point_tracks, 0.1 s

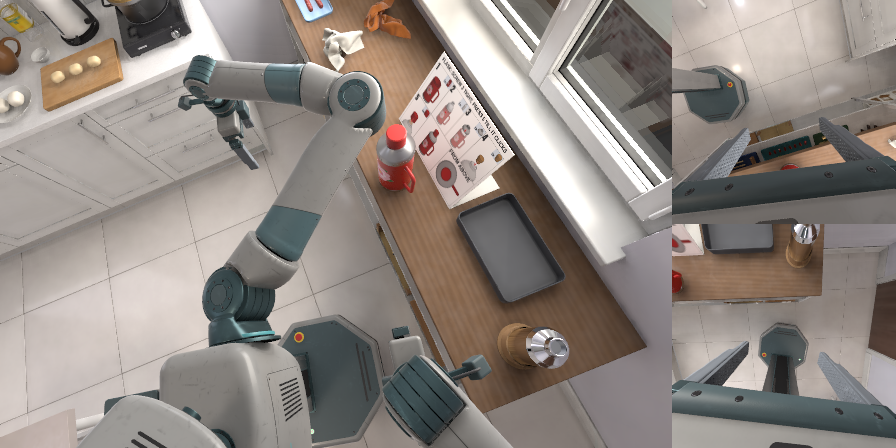R 135 279 631, 14 32 94, 18 92 -34, 128. L -239 -225 963, 15 32 94, -18 -92 34, 128. Base. Camera 1174, -15 -32 -94
0: (412.5, 381.3, 0.519)
1: (398.3, 332.6, 0.656)
2: (418.7, 418.7, 0.606)
10: (232.0, 117.3, 0.851)
11: (247.7, 121.7, 0.989)
12: (252.7, 165.9, 0.938)
base: (0.000, 0.000, 0.000)

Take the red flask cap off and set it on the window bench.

0: (412.4, 382.2, 0.518)
1: (398.3, 333.1, 0.655)
2: (418.7, 419.4, 0.605)
10: (231.7, 117.3, 0.850)
11: (247.5, 121.7, 0.987)
12: (252.5, 165.9, 0.937)
base: (0.000, 0.003, 0.001)
